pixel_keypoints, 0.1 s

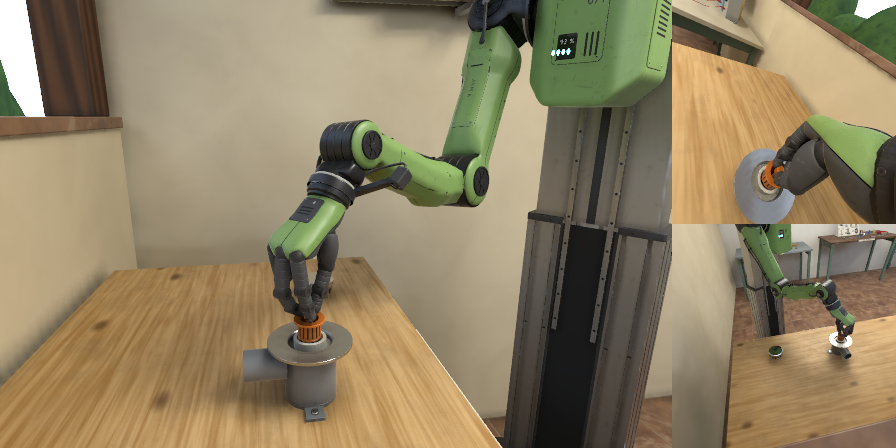R -35 105 532, 0 97 23, -64 18 -75, 3, tips 15 35 124, 25 54 126, 6 53 125, -10 44 55. Base. Camera 357, 0 -97 -24

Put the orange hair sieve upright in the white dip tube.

R472498507477632503467638510t504515495i497489495m500495498r500499500 B500500500
